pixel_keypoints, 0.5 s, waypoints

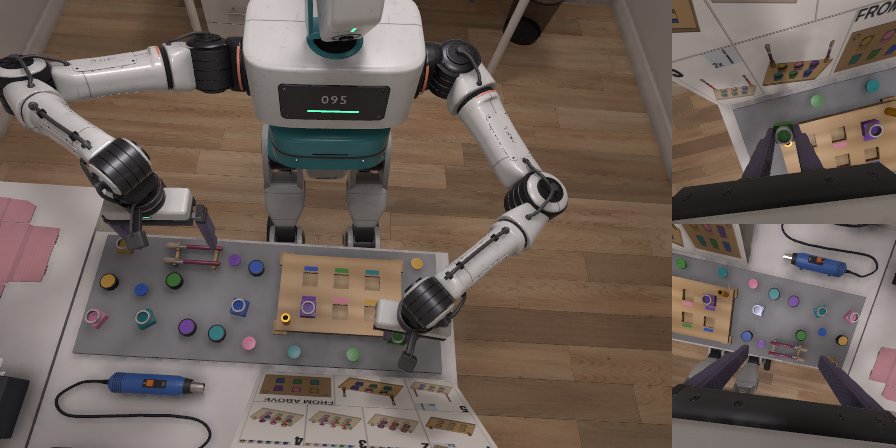R -305 34 822, -5 43 90, -100 -1 -5, 128. L 127 231 893, -5 43 90, -99 -16 2, 33. Base. Camera 989, 5 -43 -90

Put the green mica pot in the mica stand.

R319482501 L520554559502577553522580557 B500500500
